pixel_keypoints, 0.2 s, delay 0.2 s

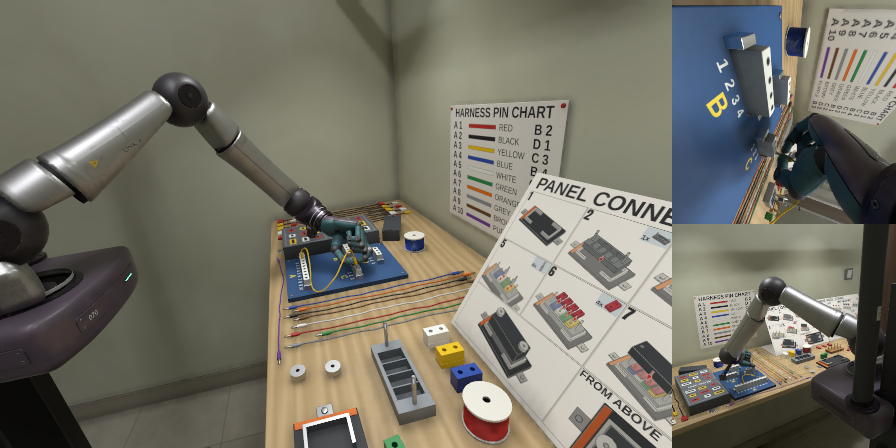R 51 97 743, 22 80 -56, 98 -17 13, 0, tips 19 37 107, 19 54 107, 6 45 63, -10 43 56, -22 42 50. Base. Camera 405, -12 -93 -35

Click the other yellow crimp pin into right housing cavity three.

R510503498517564497525562497t502517489i503485491m500500500r500500499l500500500 B500500500
